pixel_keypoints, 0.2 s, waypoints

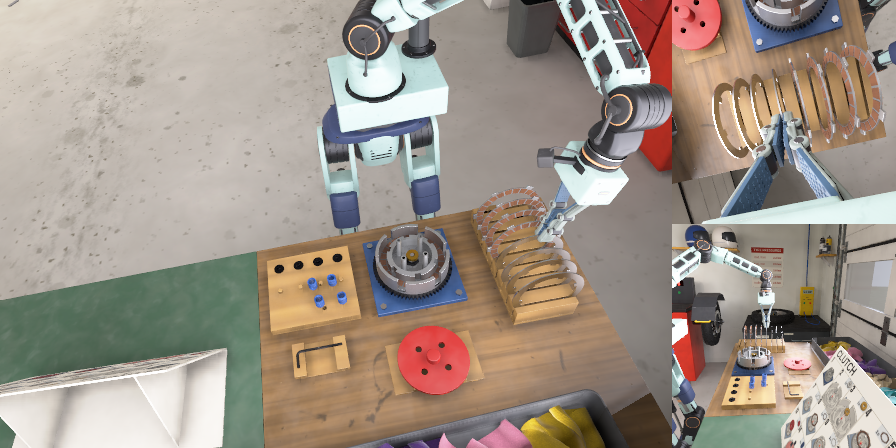R 399 14 897, -13 65 75, -14 -76 63, 1. Base. Camera 903, -13 -62 -77

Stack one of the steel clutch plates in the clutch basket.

R741438494711511497707502493 B500500500
